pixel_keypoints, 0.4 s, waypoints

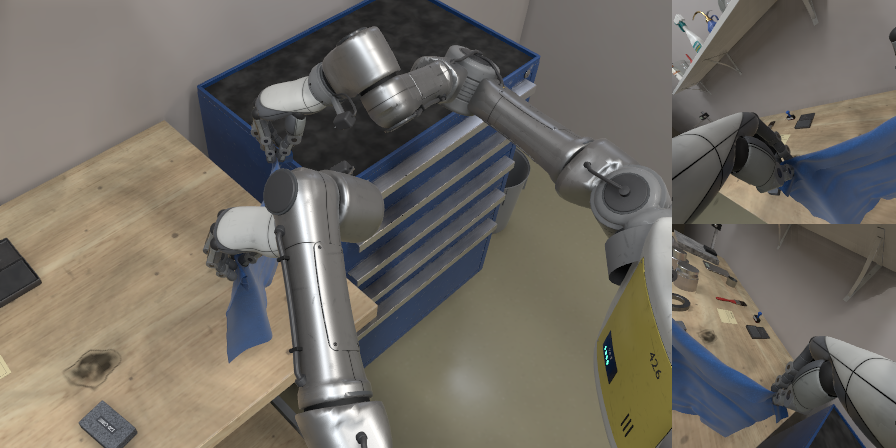R -99 -116 1124, -15 63 76, -97 -24 1, 0, tips 17 42 135, 26 53 135, 7 54 137, -11 51 132. L -135 49 978, -20 52 83, 97 23 9, 0, tips 18 -46 133, 25 -61 135, 7 -60 134, -11 -56 131. Camera 1964, 1 -65 -76

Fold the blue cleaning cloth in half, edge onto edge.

R429319517t502516494i497493498m500494497r500501500 L395495520t500494498i499506498m500502499r500500500
